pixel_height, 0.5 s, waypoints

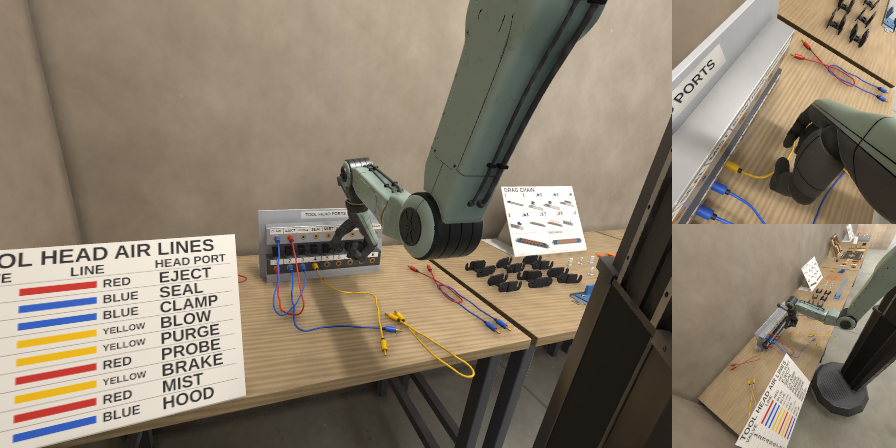R 42 375 809, -52 86 1, 83 50 24, 9, tips 22 36 128, 24 76 131, 8 52 89, -13 48 79. Base. Camera 491, 2 32 95, 100 -6 0

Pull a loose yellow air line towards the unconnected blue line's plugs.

R350252133502500501501i500501500m500500500r500500500 B500500500
